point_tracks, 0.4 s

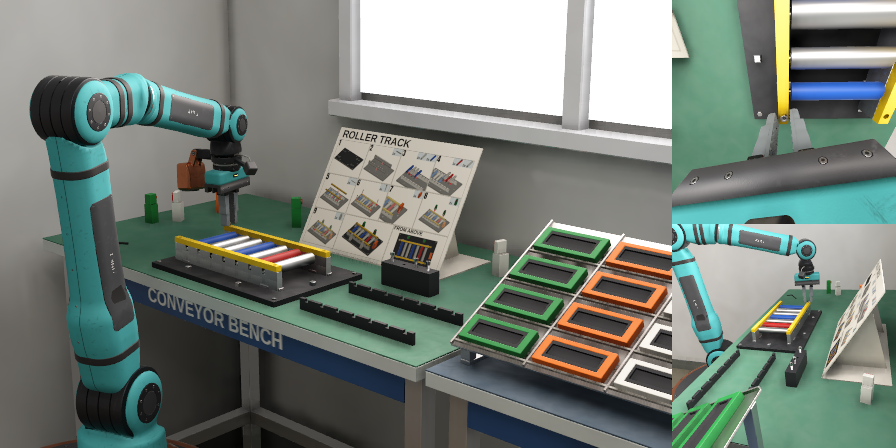R -247 -11 2458, 1 97 26, -53 23 -82, 18. Base. Camera 1508, -1 -97 -25
0: (225.9, 167.6, 2.427)
1: (233.0, 216.6, 2.473)
2: (223.0, 220.2, 2.442)
base: (0.000, 0.000, 0.000)

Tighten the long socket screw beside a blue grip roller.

0: (226.2, 167.5, 2.428)
1: (225.2, 216.6, 2.475)
2: (231.1, 220.2, 2.442)
